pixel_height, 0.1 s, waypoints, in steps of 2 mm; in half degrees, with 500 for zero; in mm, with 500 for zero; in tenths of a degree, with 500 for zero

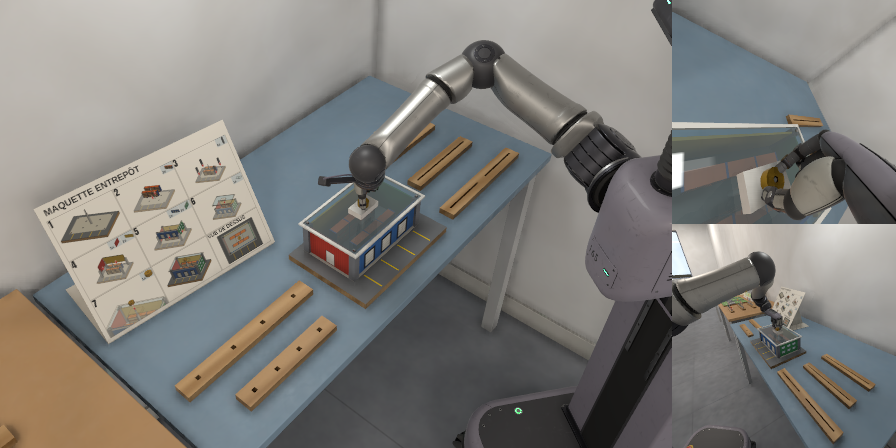R 51 942 1058, -1 100 -1, 13 1 99, 9, tips 11 23 104, 13 53 105, 6 38 53, -8 36 47. Base. Camera 1809, -1 69 72, 100 1 0

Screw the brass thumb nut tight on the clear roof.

R362199433501562499491t504512497i501491498m500500500r500500500 B499500500
